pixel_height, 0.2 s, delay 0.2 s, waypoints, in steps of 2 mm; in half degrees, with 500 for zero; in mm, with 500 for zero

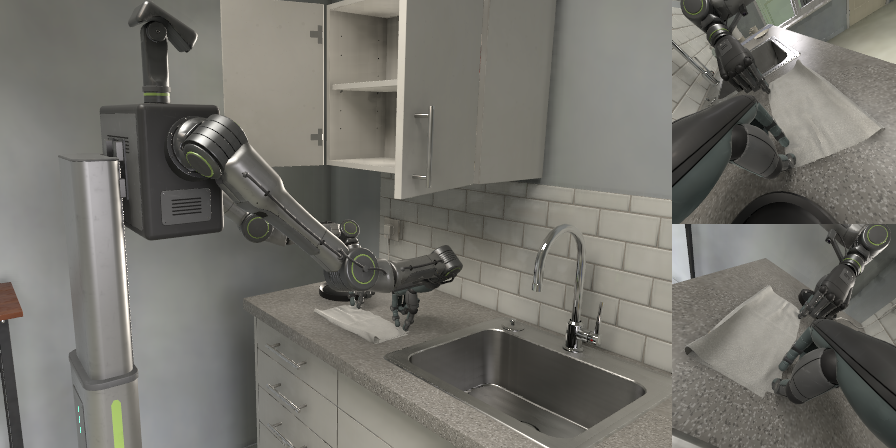R 199 601 1502, -11 99 -2, -60 -5 80, 6, tips 18 38 148, 18 72 149, 8 52 89, -12 48 78, -25 46 71. L 70 601 1685, -9 99 -11, -57 4 82, 5, tips 19 -40 148, 18 -72 149, 8 -52 88, -12 -48 79, -25 -47 71. Camera 1530, 0 20 98, 100 0 0

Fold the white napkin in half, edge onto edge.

R399322464500500501494t500508500i501491500m500500499r500500499l500500499 L357303463499498499496t499494500i502509500m500500500l500500500
